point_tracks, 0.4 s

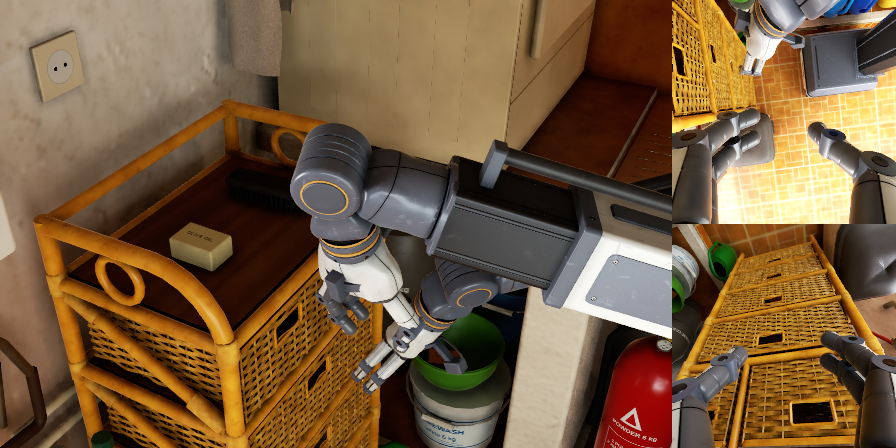R 69 201 1152, -36 57 74, -63 43 -65, 69, tips 0 -44 146, 12 42 147, -12 43 147. L 45 116 884, 20 66 72, 77 35 -53, 45, tips 0 32 145, 12 -31 146, -12 -30 146. Camera 1698, -1 -83 -55
0: (419.9, 322.5, 1.064)
1: (401.0, 346.0, 1.181)
2: (364.2, 379.6, 1.123)
3: (0.000, -0.044, 0.146)
4: (0.012, 0.042, 0.147)
5: (-0.012, 0.043, 0.147)
10: (356.2, 259.1, 0.798)
11: (399.7, 340.1, 0.867)
12: (352.8, 315.7, 0.902)
13: (0.000, 0.032, 0.145)
14: (0.012, -0.031, 0.146)
15: (-0.012, -0.030, 0.146)

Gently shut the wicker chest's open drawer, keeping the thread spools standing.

done
